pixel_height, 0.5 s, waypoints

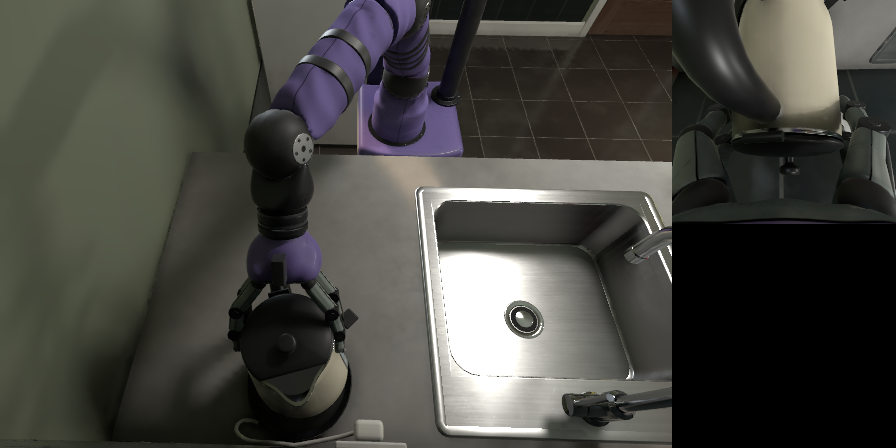R -64 518 132, 0 78 -62, 100 0 -1, 108, tips 19 -59 148, 18 65 148, -18 67 148, -18 -61 147. Camera 724, 0 86 50, 100 0 0

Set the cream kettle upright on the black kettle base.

R282342212499500500485t499536498i501442496m501454503r501560492
